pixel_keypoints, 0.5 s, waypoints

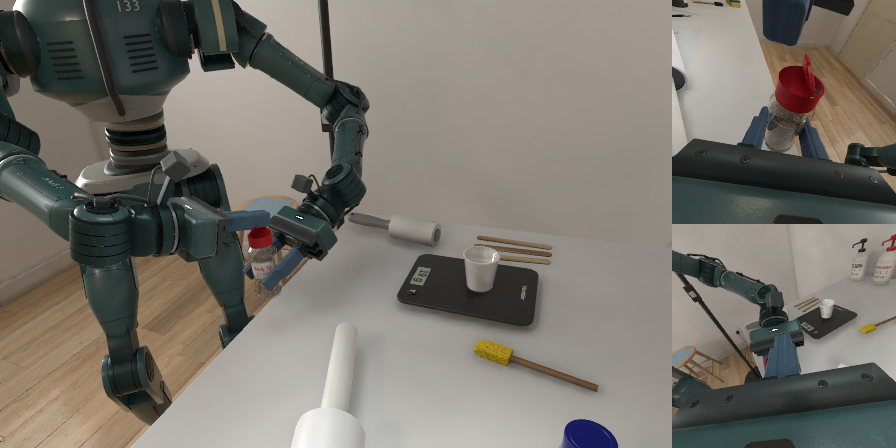R -109 -8 654, 75 -9 65, 65 29 -70, 0. L -116 80 712, -62 70 -36, -68 -27 68, 40. Camera 478, -8 -90 -43

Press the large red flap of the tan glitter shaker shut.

R337510528413495525420500525 L474495499421572481428578518
